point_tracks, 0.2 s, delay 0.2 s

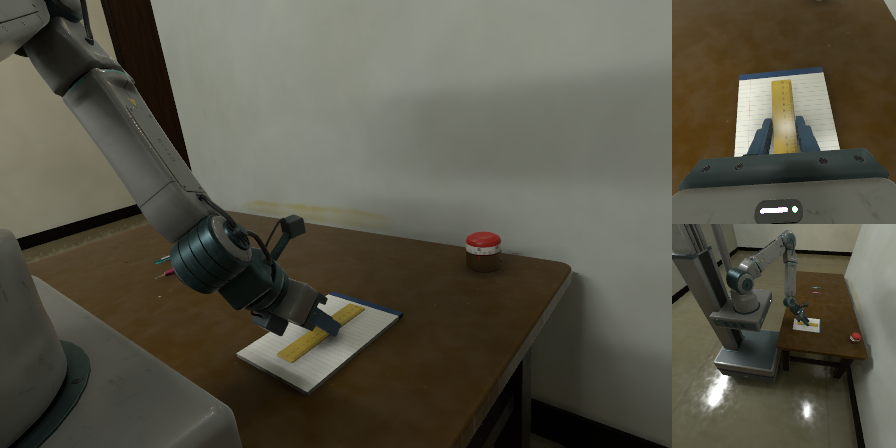R -22 147 625, 53 51 68, 74 12 -66, 33. Camera 807, -13 -94 -31
0: (269.2, 289.8, 0.543)
1: (308.1, 317.1, 0.642)
2: (333.6, 327.0, 0.607)

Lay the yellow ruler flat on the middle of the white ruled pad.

0: (269.0, 285.5, 0.542)
1: (303.3, 311.9, 0.648)
2: (338.9, 325.4, 0.599)
